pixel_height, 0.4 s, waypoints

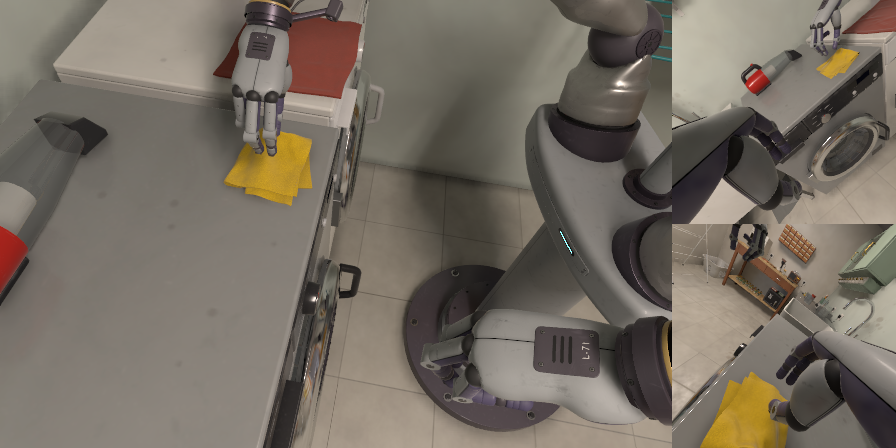R -73 494 488, -2 98 -20, -17 -20 -97, 31, tips 17 30 136, 25 76 137, 6 77 137, -11 30 86. L 164 426 119, 0 100 1, 96 1 -29, 40, tips 17 -23 137, 25 -80 138, 5 -80 138, -11 -31 88. Camera 574, 4 83 56, 100 -5 0

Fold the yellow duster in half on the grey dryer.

R282112062451495508505t500495500i500501500m500501500r500500502 L484375147500500500501t500501499i500500500m500500500r500500500
